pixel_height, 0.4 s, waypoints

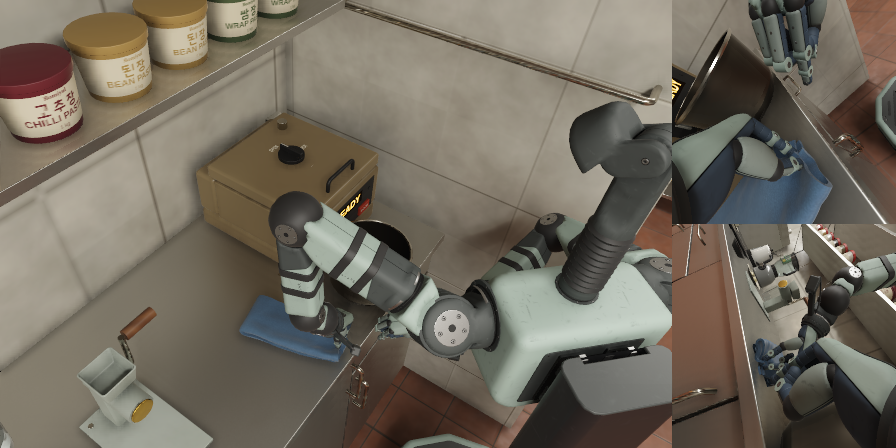R 154 1037 678, -53 83 19, -84 -49 -23, 0, tips 18 37 68, 14 40 104, 5 37 63, -8 34 56. L 60 1066 682, -4 100 -8, -45 -9 -89, 0, tips 14 -28 105, 16 -44 106, 5 -37 57, -8 -34 51. Camera 1086, 3 71 71, 100 -5 0

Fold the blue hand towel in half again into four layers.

R381335048t500500501i500499500m500500500r500500501 L337335036500500500500t500481493i501518492m500500497r500499497
